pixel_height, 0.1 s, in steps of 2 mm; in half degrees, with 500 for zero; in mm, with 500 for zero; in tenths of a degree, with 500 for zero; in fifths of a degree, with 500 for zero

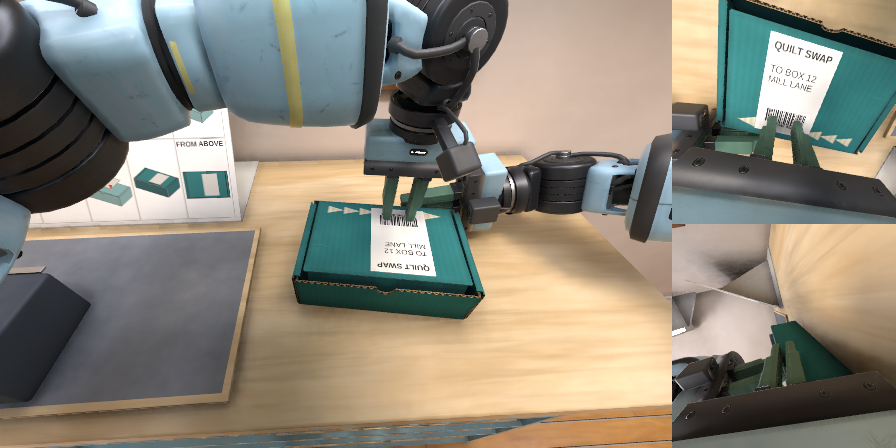R 113 270 306, -98 20 3, 20 98 0, 7. L 89 252 271, 0 100 1, -100 0 8, 21. Base. Head -3 46. Camera 1181, 0 72 70, 100 0 0

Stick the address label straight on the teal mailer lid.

R408203455500500500502 L398211463500500500497 B500500500
